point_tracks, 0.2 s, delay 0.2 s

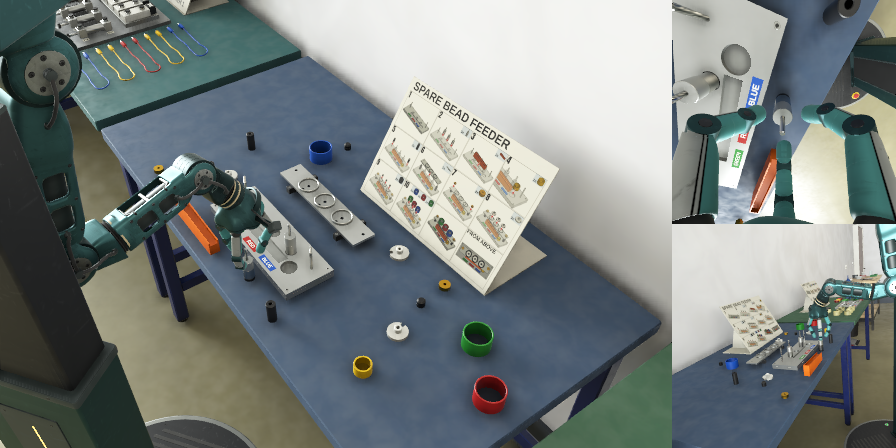R -187 58 1396, 1 73 68, -91 29 -29, 45, tips 0 -31 152, 26 15 152, -26 15 152. Base. Camera 1078, -1 -73 -69
0: (237.7, 207.7, 1.314)
1: (259.0, 246.4, 1.406)
2: (229.1, 255.9, 1.387)
3: (0.000, -0.031, 0.152)
4: (0.026, 0.015, 0.152)
5: (-0.026, 0.015, 0.152)
base: (0.000, 0.000, 0.000)

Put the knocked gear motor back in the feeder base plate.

0: (240.0, 220.1, 1.337)
1: (260.2, 257.5, 1.428)
2: (232.3, 266.6, 1.410)
3: (0.000, -0.029, 0.153)
4: (0.026, 0.015, 0.153)
5: (-0.025, 0.015, 0.153)
